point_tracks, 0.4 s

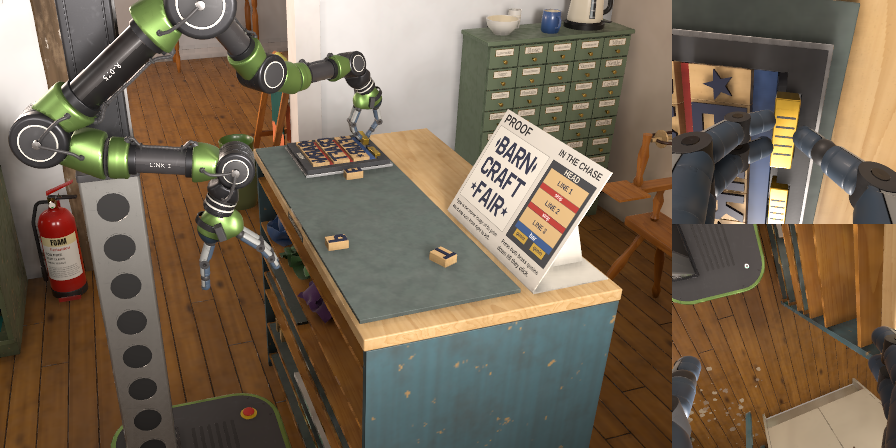R -196 96 1496, 27 83 49, 95 -32 2, 126, tips 0 -75 146, 12 74 147, -12 74 147. L 85 -282 2288, -9 85 52, 94 -9 32, 13, tips 0 15 145, 12 -15 146, -12 -15 146. Base. Camera 876, -1 -89 -47
0: (218.2, 221.3, 1.438)
1: (204.6, 282.0, 1.495)
2: (272.9, 258.8, 1.497)
3: (0.000, -0.075, 0.146)
4: (0.012, 0.074, 0.147)
5: (-0.012, 0.074, 0.147)
10: (366.8, 96.0, 2.226)
11: (367.3, 132.0, 2.293)
12: (357.3, 132.5, 2.283)
13: (0.000, 0.015, 0.145)
14: (0.012, -0.015, 0.146)
15: (-0.012, -0.015, 0.146)
base: (0.000, 0.000, 0.000)

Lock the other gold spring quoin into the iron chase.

0: (218.2, 221.4, 1.437)
1: (204.6, 282.0, 1.495)
2: (272.9, 258.9, 1.497)
10: (366.6, 97.2, 2.228)
11: (365.7, 133.7, 2.291)
12: (359.6, 134.0, 2.284)
13: (0.000, 0.005, 0.142)
14: (0.012, -0.006, 0.143)
15: (-0.012, -0.005, 0.142)
